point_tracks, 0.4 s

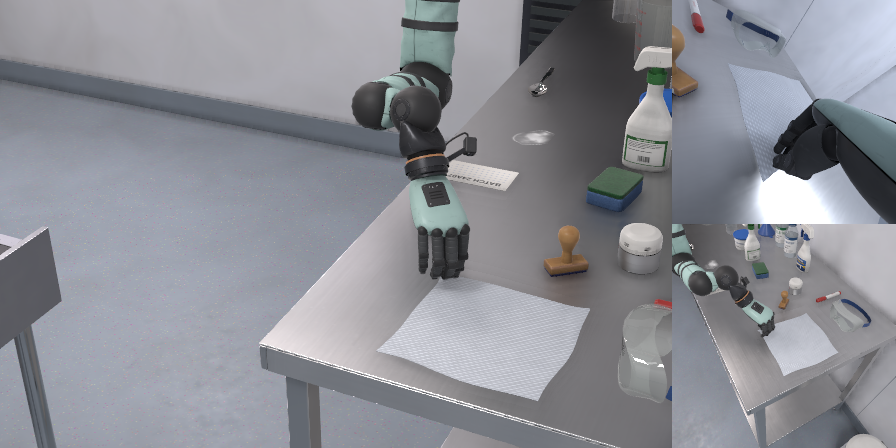R 169 64 1558, 3 88 47, 25 45 -86, 1, tips 15 39 125, 21 55 126, 5 55 125, -12 56 122, -30 56 109. Base. Camera 861, -2 -87 -50
0: (449.8, 193.8, 1.502)
1: (445.8, 262.4, 1.568)
2: (450.8, 269.4, 1.549)
3: (0.015, 0.039, 0.125)
4: (0.021, 0.055, 0.126)
5: (0.005, 0.055, 0.125)
6: (-0.012, 0.056, 0.122)
7: (-0.030, 0.056, 0.109)
base: (0.000, 0.000, 0.000)

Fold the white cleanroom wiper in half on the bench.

0: (448.4, 203.3, 1.512)
1: (441.2, 266.5, 1.590)
2: (452.7, 282.8, 1.548)
3: (0.015, 0.023, 0.124)
4: (0.023, 0.070, 0.125)
5: (0.005, 0.070, 0.125)
6: (-0.013, 0.071, 0.122)
7: (-0.033, 0.070, 0.109)
